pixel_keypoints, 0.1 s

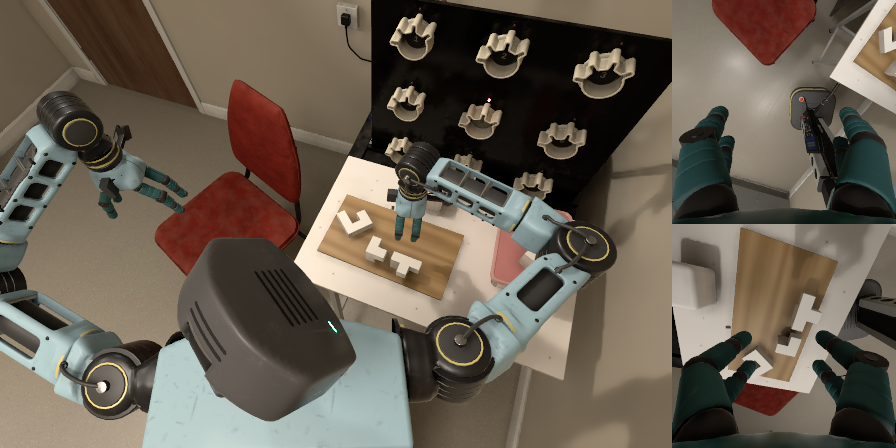R 171 -5 937, 7 49 87, -16 87 -47, 66, tips 19 -41 131, 19 41 131, -19 41 131, -19 -41 131. L -369 -42 760, 8 49 87, 100 -7 -5, 112, tips 19 66 131, 19 -66 131, -19 -66 131, -19 66 131. Base. Camera 1020, -8 -49 -87

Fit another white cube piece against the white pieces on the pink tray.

R545454516548472514538519514t500500500i500500500m500500500r500500500 L276410500344463500279471500 B500500500
